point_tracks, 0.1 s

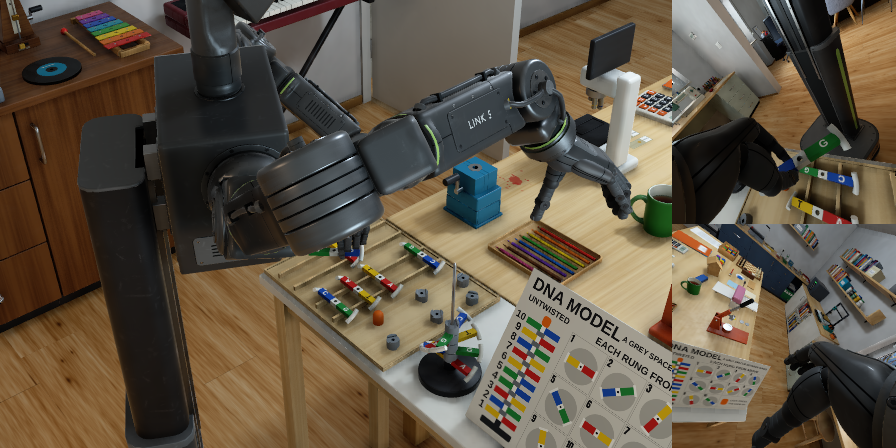R 295 -19 1140, 3 81 58, 98 -13 13, 81, tips 13 -10 103, 18 89 104, 3 89 105, -11 90 102, -24 88 86. L 14 54 1841, -7 80 60, 12 -59 80, 3, tips 12 -27 104, 13 -48 106, 6 -37 54, -8 -33 49, -18 -33 45. Base. Camera 1266, -4 -81 -58
0: (587.2, 121.7, 1.070)
1: (535.8, 212.5, 1.134)
2: (613.7, 202.1, 1.146)
3: (0.013, -0.010, 0.103)
4: (0.018, 0.089, 0.104)
5: (0.003, 0.089, 0.105)
6: (-0.011, 0.090, 0.102)
7: (-0.024, 0.088, 0.086)
10: (346.9, 201.1, 1.769)
11: (342.7, 246.6, 1.850)
12: (341.4, 253.7, 1.832)
13: (0.012, -0.027, 0.104)
14: (0.013, -0.048, 0.106)
15: (0.006, -0.037, 0.054)
16: (-0.008, -0.033, 0.049)
17: (-0.018, -0.033, 0.045)
base: (0.000, 0.000, 0.000)

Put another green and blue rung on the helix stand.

0: (587.1, 121.8, 1.070)
1: (535.8, 212.6, 1.133)
2: (613.7, 202.1, 1.146)
10: (372.5, 192.9, 1.712)
11: (365.6, 242.7, 1.787)
12: (368.6, 248.7, 1.771)
13: (0.014, -0.038, 0.100)
14: (0.015, -0.036, 0.101)
15: (0.005, -0.037, 0.054)
16: (-0.008, -0.034, 0.048)
17: (-0.018, -0.034, 0.043)
